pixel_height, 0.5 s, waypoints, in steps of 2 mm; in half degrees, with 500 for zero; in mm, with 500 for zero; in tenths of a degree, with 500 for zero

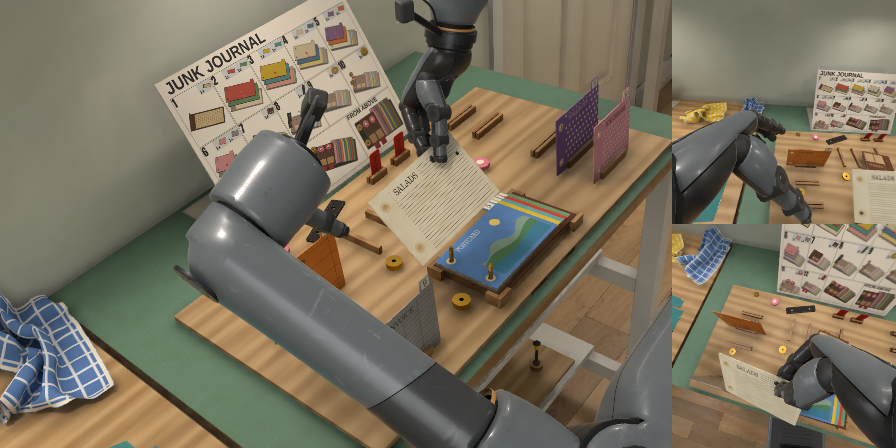R 52 559 850, 10 72 -69, -51 63 58, 0, tips 17 41 123, 24 53 125, 6 51 124, -13 49 121. L -122 494 649, 34 79 51, 90 -12 -41, 96, tips 17 13 122, 29 -106 123, 6 -107 125, -18 -107 121. Base. Camera 1581, -9 61 79, 99 14 0

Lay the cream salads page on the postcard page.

R466143495461507447500t507536479i498478489m500490494r501494497 L286224544500500500500 B500500500
